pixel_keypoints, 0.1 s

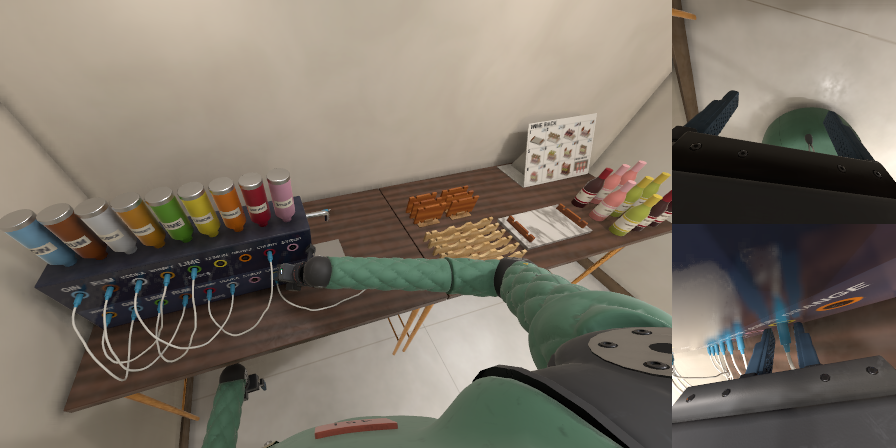R -189 175 840, -70 22 69, 71 31 63, 26. L -341 657 1004, 0 69 72, 96 -20 19, 110. Base. Camera 1609, 0 -69 -72

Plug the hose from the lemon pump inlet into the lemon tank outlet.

R468573480 L404738500 B500500500
